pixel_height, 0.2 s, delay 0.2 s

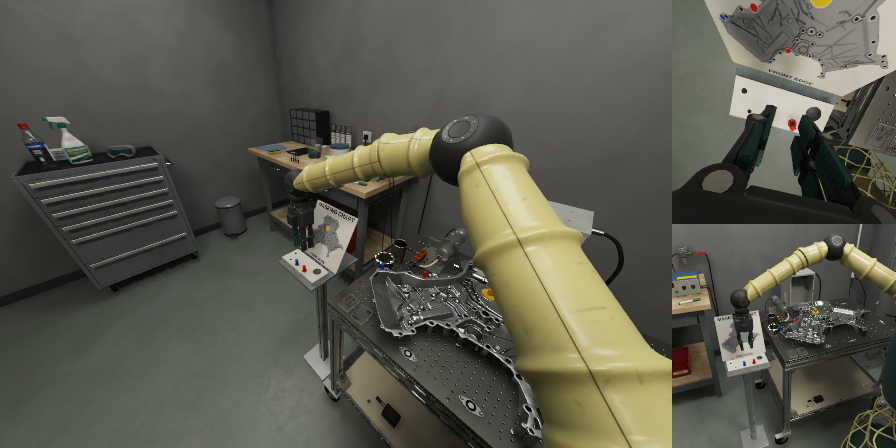R -119 489 673, 0 100 -1, 69 -1 -72, 32. Base. Camera 617, 0 52 85, 100 0 0

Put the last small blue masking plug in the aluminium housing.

R297247092501500500500 B500500500
